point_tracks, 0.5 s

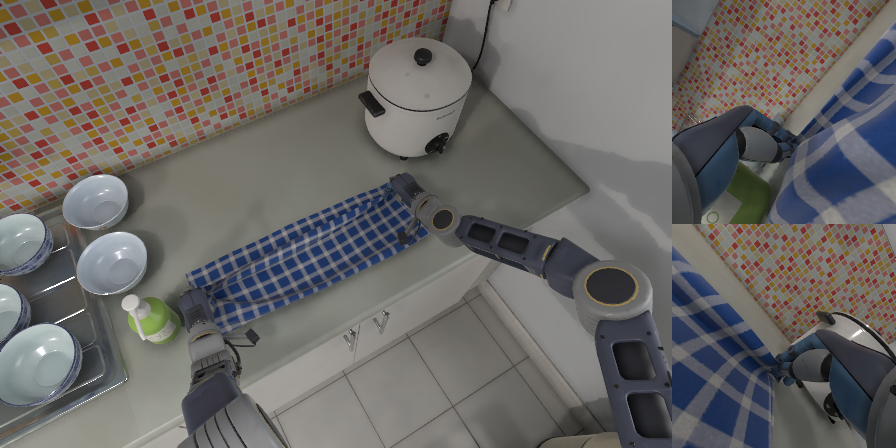R 136 -81 1053, -25 2 97, -43 -90 -10, 0, tips 11 41 104, 19 43 106, 3 42 106, -10 39 103. L -296 156 926, -27 -9 96, 37 91 19, 0, tips 13 -34 105, 19 -43 106, 4 -41 105, -11 -39 103. Camera 1759, 0 -48 -88
0: (409.9, 185.5, 0.936)
1: (391.2, 194.0, 1.053)
2: (387.9, 186.7, 1.052)
3: (0.011, 0.041, 0.104)
4: (0.019, 0.043, 0.106)
5: (0.003, 0.042, 0.106)
6: (-0.010, 0.039, 0.103)
10: (197.6, 309.6, 0.811)
11: (202.0, 298.0, 0.928)
12: (198.1, 290.0, 0.924)
13: (0.013, -0.034, 0.105)
14: (0.019, -0.043, 0.106)
15: (0.004, -0.041, 0.105)
16: (-0.011, -0.039, 0.103)

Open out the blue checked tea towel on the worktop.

0: (410.0, 185.5, 0.937)
1: (391.2, 194.1, 1.054)
2: (387.9, 186.8, 1.052)
3: (0.020, 0.081, 0.076)
4: (0.014, 0.015, 0.089)
5: (0.005, 0.028, 0.098)
10: (190.3, 292.8, 0.816)
11: (203.1, 299.0, 0.931)
12: (199.4, 290.8, 0.933)
13: (0.020, -0.076, 0.076)
14: (0.015, -0.016, 0.091)
15: (0.004, -0.028, 0.097)
16: (-0.011, -0.039, 0.102)
